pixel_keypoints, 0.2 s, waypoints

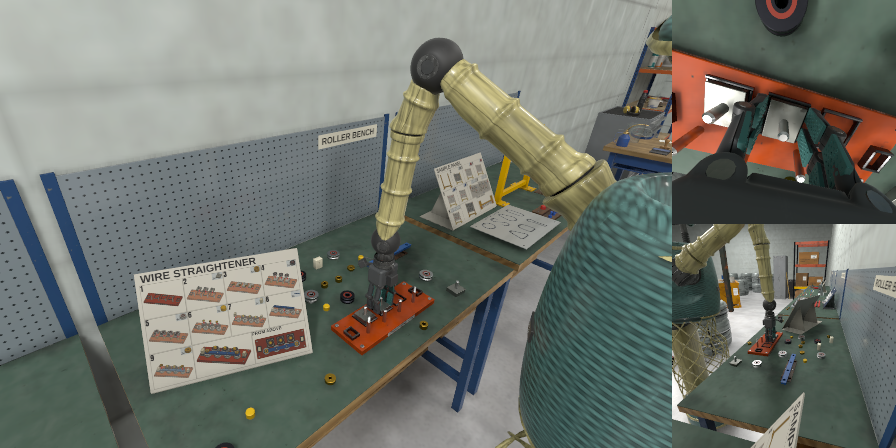R 143 252 1173, -1 88 47, 75 -30 59, 51. Base. Camera 808, 2 -89 -46

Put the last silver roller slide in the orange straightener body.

R548558489536611490551597490 B500500500
